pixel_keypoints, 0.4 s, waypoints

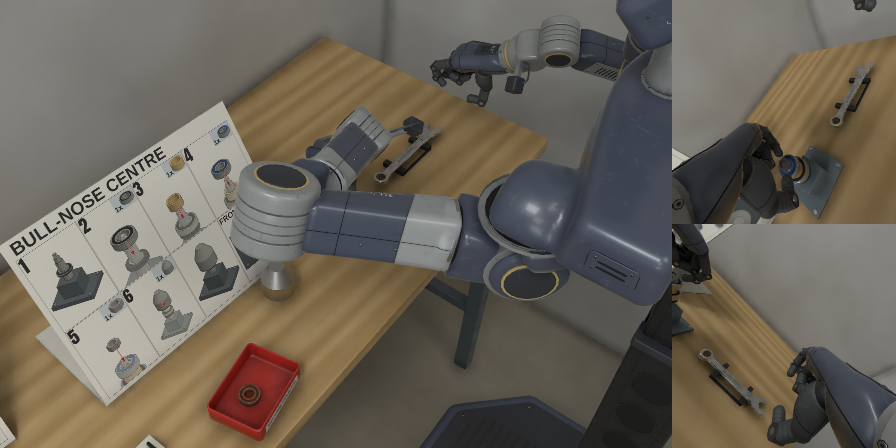R 225 -246 1460, -21 50 84, -86 -51 9, 28, tips 16 17 107, 16 77 107, 6 43 74, -10 40 66, -21 39 60. L 9 -70 1351, 1 67 74, 40 68 -62, 16, tips 17 -25 107, 17 -69 108, 6 -43 74, -10 -40 66, -21 -39 59. Base. Camera 1077, 0 -67 -75

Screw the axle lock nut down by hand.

R640240500627314500607297500t500500500i500500500m500500500r500500500l500500500 L505362499515444503494433496t501500500i500500500m500500499r500500500l500500500 B500500500
